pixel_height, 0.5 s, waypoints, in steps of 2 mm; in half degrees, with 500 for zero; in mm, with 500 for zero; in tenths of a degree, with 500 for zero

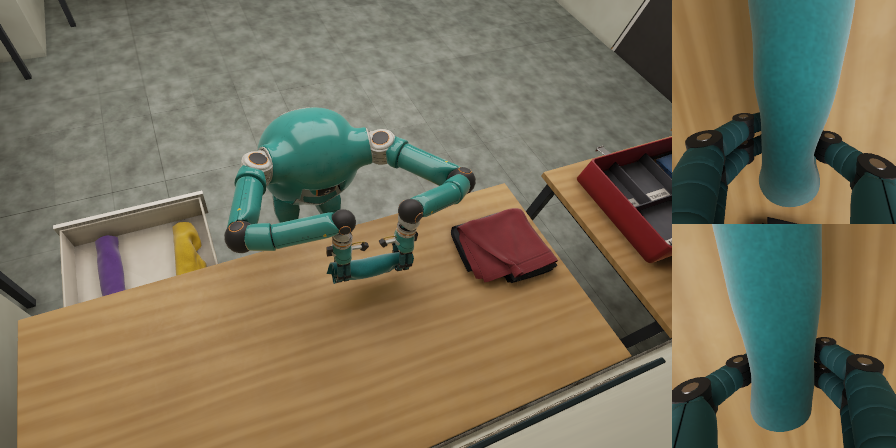R 114 1231 626, 5 98 -19, 23 -19 -95, 24, tips 0 -26 146, 12 16 147, -12 16 147. L 309 1231 674, 4 98 -19, -23 19 95, 24, tips 0 25 146, 12 -16 147, -12 -17 147. Base. Camera 2130, 7 83 55, 100 -8 0

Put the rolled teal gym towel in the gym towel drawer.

R339272449500500500497t500502499i500498499m500497499 L398261449501500500496t500498500i500503499m500502499 B510493447
